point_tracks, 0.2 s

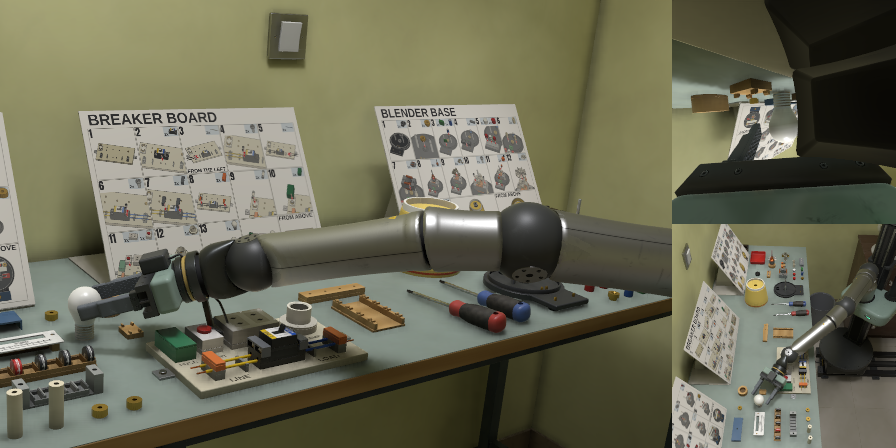R -327 105 1175, -97 24 4, 3 27 -96, 66. Camera 500, 9 -96 -27
0: (179.3, 279.6, 1.171)
1: (101.3, 289.3, 1.216)
2: (86.3, 311.9, 1.134)

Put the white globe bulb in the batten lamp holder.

0: (175.3, 280.1, 1.171)
1: (97.5, 289.7, 1.216)
2: (82.3, 312.4, 1.134)
